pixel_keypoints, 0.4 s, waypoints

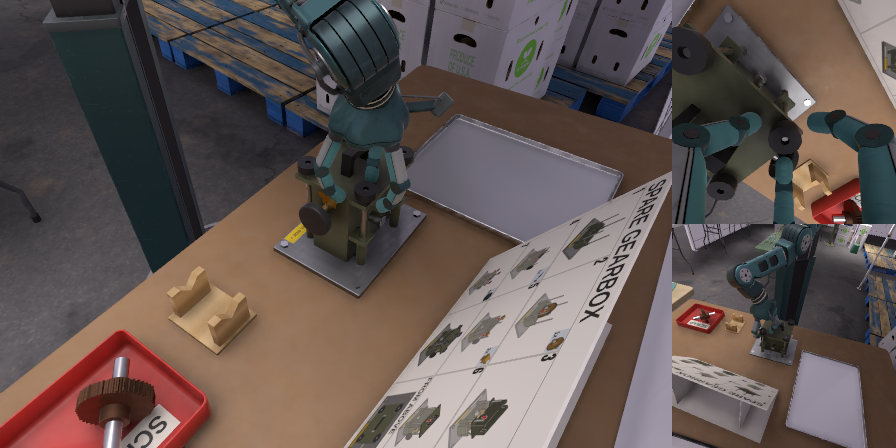R 39 -48 630, -1 71 70, -32 66 -67, 52, tips 0 -34 152, 30 17 152, -30 17 152. Base. Camera 571, 1 -71 -70

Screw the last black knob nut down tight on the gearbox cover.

R533331500535426496521469503t500506500i496497500m505498500 B500500500
